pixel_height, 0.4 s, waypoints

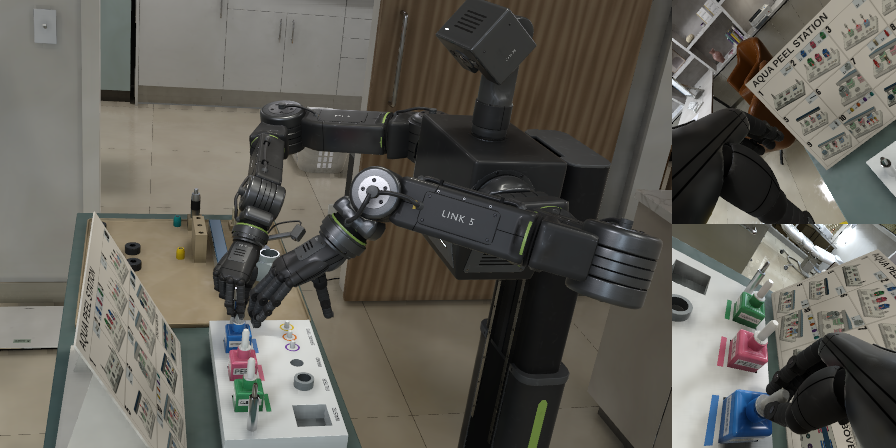R -91 722 1272, 0 100 -6, -31 -6 -95, 4, tips 13 29 105, 21 46 106, 5 46 106, -9 35 48, -18 34 44. L 1 547 970, 0 100 0, 97 0 23, 81, tips 13 10 103, 18 -89 104, 3 -90 105, -11 -90 102, -24 -88 86. Base. Camera 836, 4 39 92, 99 -11 0

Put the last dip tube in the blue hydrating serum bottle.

R239306119500500500506t500497500i500503500m500503500r500499500l500500500 L291312289 B500500500
